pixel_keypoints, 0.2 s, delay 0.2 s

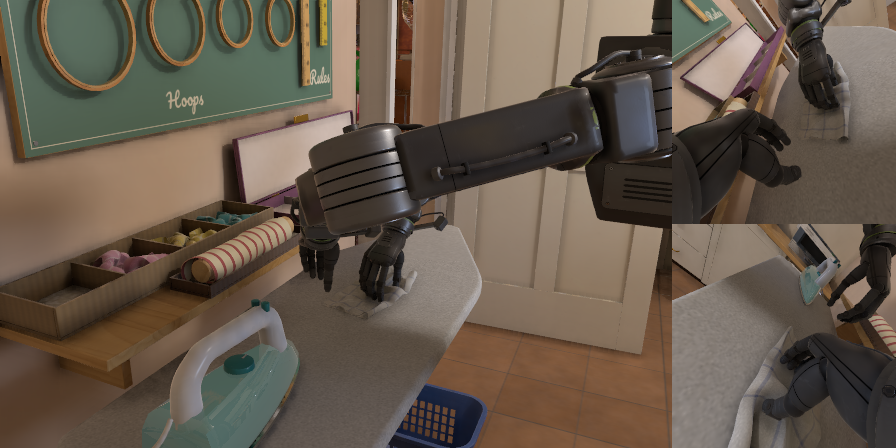R 101 132 1148, -2 96 28, -58 22 -78, 52, tips 12 7 104, 18 71 105, 3 71 105, -10 70 102, -23 71 92. L -16 96 1010, 0 92 38, 8 38 -92, 30, tips 12 -18 105, 18 -60 105, 3 -61 105, -11 -61 102, -23 -63 92. Base. Camera 1366, 0 -95 -30

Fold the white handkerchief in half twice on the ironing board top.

R552513502555596489546603515t502529495i500486499m500491499r500494500l500494500 L490485501491592498489570503t500500500i500500500m500501500r500501500l500500500 B500500500
